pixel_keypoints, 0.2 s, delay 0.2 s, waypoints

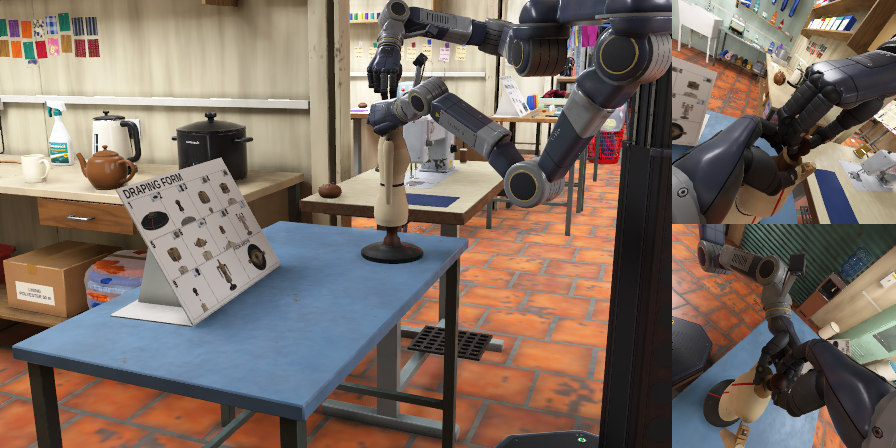R 135 -298 1744, 2 97 25, -26 25 -93, 22, tips 15 29 124, 23 67 125, 7 65 125, -10 40 60, -21 39 54. L 135 -252 1749, 22 20 96, 97 4 -23, 27, tips 14 -24 124, 24 -64 125, 7 -67 125, -10 -43 56, -22 -42 51. Base. Camera 520, -1 -97 -24

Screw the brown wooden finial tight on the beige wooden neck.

R553244500556317494550319505t501510498i499496499m500495498r500501498l500500499 L546320500560346501547346499t501478494i499510497m499513495r501501500l500500500 B500500500
